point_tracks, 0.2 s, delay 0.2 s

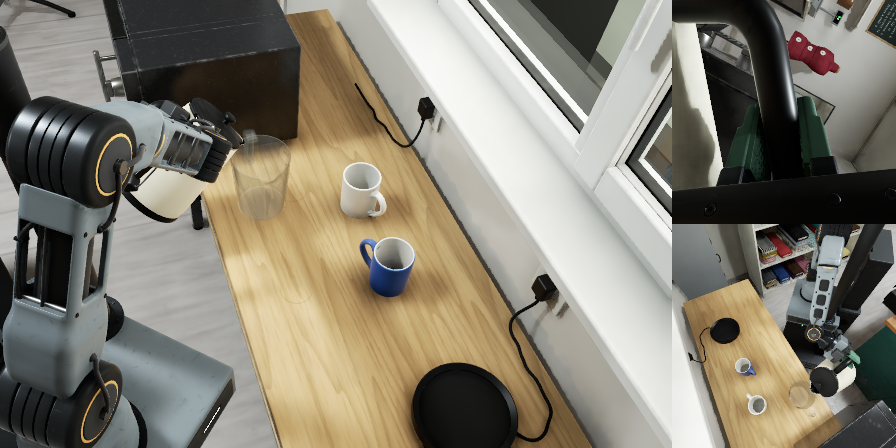R -337 -181 1098, -71 -39 59, -49 -32 -81, 23. Camera 1053, 7 -63 -77
0: (177.3, 139.3, 1.027)
1: (147.0, 122.8, 1.115)
2: (128.4, 111.3, 1.080)

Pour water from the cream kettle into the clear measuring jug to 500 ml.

0: (193.3, 130.6, 1.024)
1: (155.0, 110.9, 1.100)
2: (147.6, 104.3, 1.084)
